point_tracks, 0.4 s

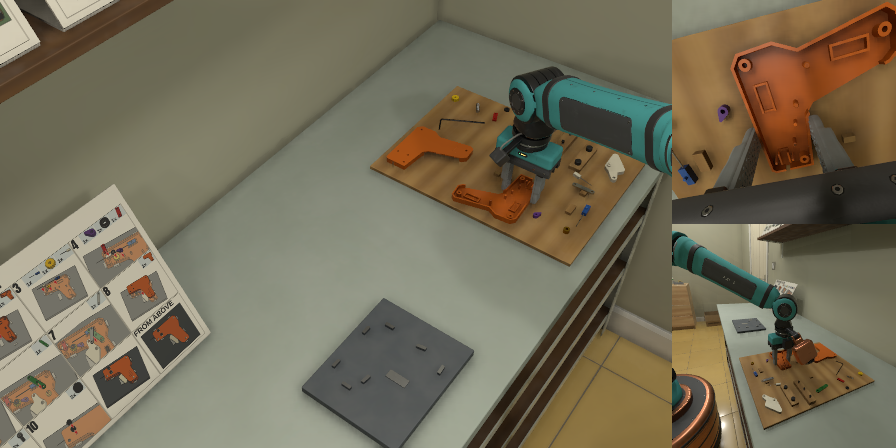R 353 -66 1473, 3 69 72, -79 -42 44, 51. Camera 1060, -4 -69 -73
0: (529.2, 140.6, 1.386)
1: (536.5, 196.3, 1.458)
2: (503.3, 181.3, 1.489)

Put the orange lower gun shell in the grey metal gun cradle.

0: (530.9, 134.2, 1.375)
1: (536.7, 189.9, 1.448)
2: (506.0, 176.2, 1.477)
